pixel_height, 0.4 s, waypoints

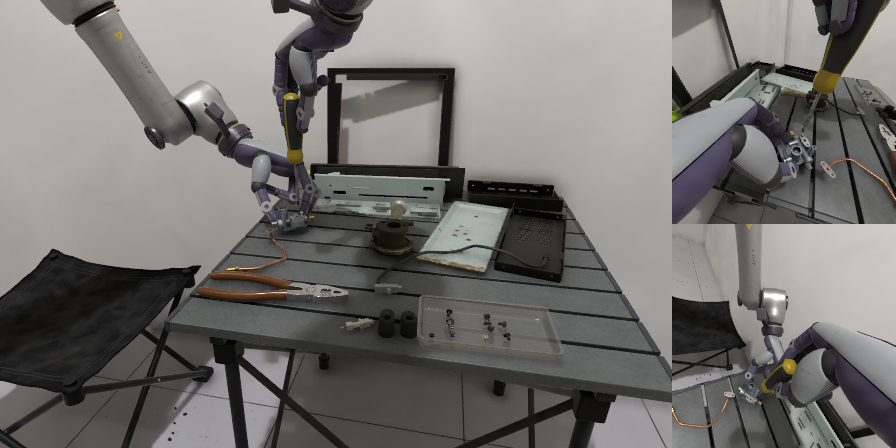R -60 130 671, -10 99 6, -47 -10 88, 14, tips 12 36 136, 24 69 138, 5 64 137, -11 28 71. L -82 297 710, 19 78 -60, -95 0 -31, 31, tips 17 -29 136, 24 -73 137, 5 -78 137, -11 -28 70. Camera 320, 0 40 91, 100 1 0

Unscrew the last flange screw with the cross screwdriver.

R295116193500531503486t504519494i499482493m500498499r500500500 L287217018500500500485t495480494i501505499m499516494r500500500
